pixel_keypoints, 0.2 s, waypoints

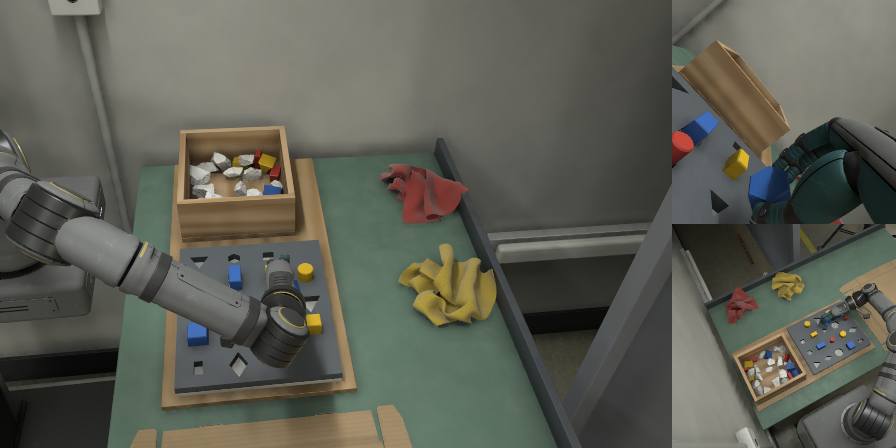R -90 103 1074, 0 30 95, -3 -95 30, 29, tips 13 18 104, 17 59 105, 3 59 105. Base. Camera 897, 5 -74 -67

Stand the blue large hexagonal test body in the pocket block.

R441566497440608498444579495t501510498i501492499m500497499
